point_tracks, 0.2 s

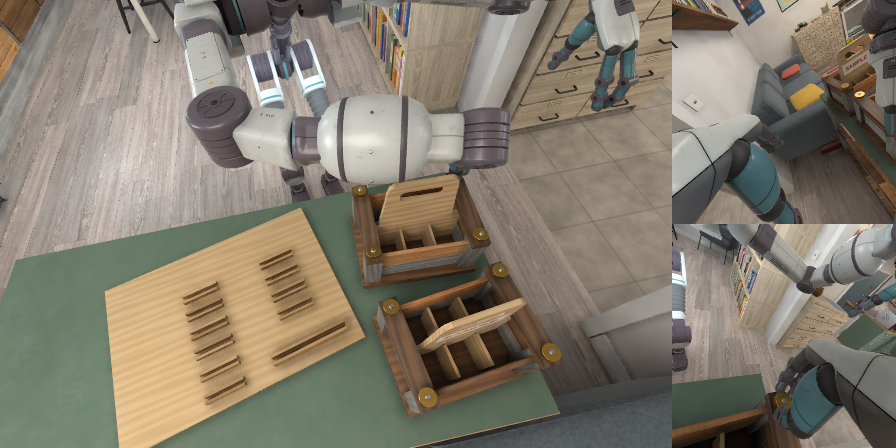R 283 -121 751, 7 49 87, 50 -77 40, 17, tips 19 38 152, 33 76 153, 8 75 153. L 512 -303 684, 8 50 86, -34 -80 49, 119, tips 21 14 152, 30 -130 154, 6 -130 154. Camera 1523, -7 -50 -86
0: (471.9, 133.3, 0.647)
1: (453.7, 177.0, 0.744)
2: (459.4, 165.6, 0.759)
3: (0.019, 0.038, 0.152)
4: (0.033, 0.076, 0.153)
5: (0.008, 0.075, 0.153)
10: (614.4, 21.4, 0.580)
11: (554.4, 62.0, 0.718)
12: (601.2, 100.2, 0.650)
13: (0.021, 0.014, 0.152)
14: (0.030, -0.130, 0.154)
15: (0.006, -0.130, 0.154)

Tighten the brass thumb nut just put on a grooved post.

0: (469.8, 132.1, 0.647)
1: (452.6, 172.1, 0.749)
2: (459.0, 166.7, 0.754)
3: (0.026, 0.069, 0.141)
4: (0.031, 0.064, 0.149)
5: (0.008, 0.063, 0.148)
10: (614.2, 20.9, 0.580)
11: (554.3, 61.6, 0.718)
12: (601.0, 99.8, 0.649)
